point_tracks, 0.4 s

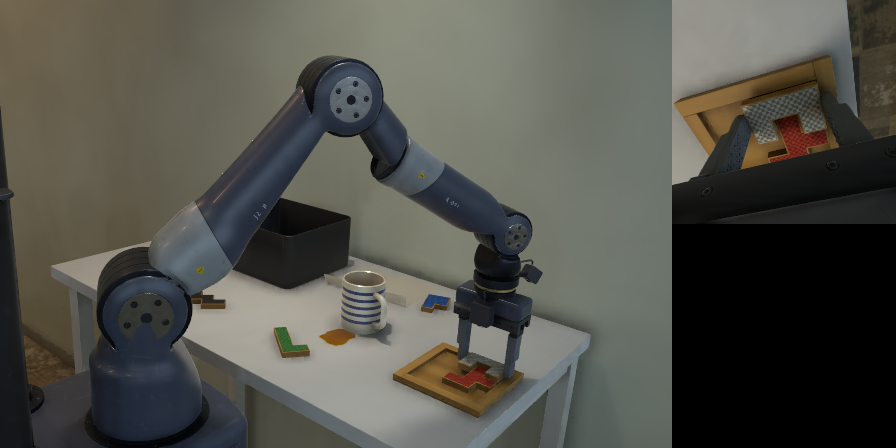R 243 221 1052, -5 95 29, 77 22 -60, 71. Base. Camera 534, 5 -96 -29
0: (493.3, 291.0, 1.017)
1: (460.0, 349.8, 1.080)
2: (510.6, 369.2, 1.025)
base: (0.000, 0.000, 0.000)

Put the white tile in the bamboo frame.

0: (493.0, 292.9, 1.018)
1: (460.4, 351.8, 1.080)
2: (509.5, 370.8, 1.027)
base: (0.000, 0.000, 0.001)
